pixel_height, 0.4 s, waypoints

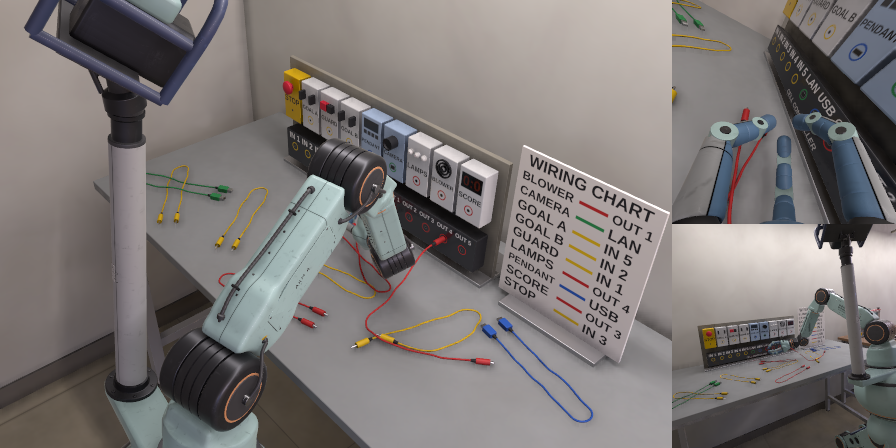R 55 959 1353, -21 26 94, 97 -2 23, 22, tips 0 -19 146, 17 10 146, -16 9 146. Base. Camera 1044, 0 59 81, 100 1 0

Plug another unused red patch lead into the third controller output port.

R346210080484467460499t500501500i500499500m501500500 B500500500
